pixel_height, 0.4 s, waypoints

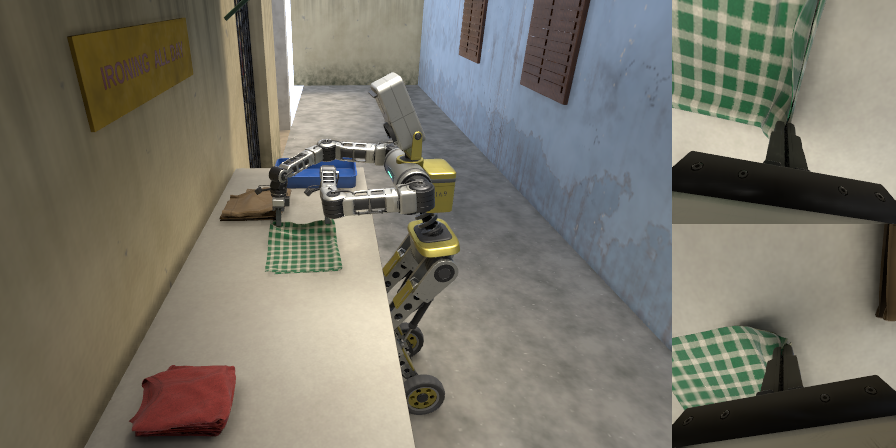R -244 854 1708, -5 100 -5, -8 5 100, 2. L -42 853 1723, -3 100 -6, -9 5 99, 2. Base. Camera 923, 0 45 89, 100 1 0

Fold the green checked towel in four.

R277218091498500501498 L326216091499500500498 B500500500
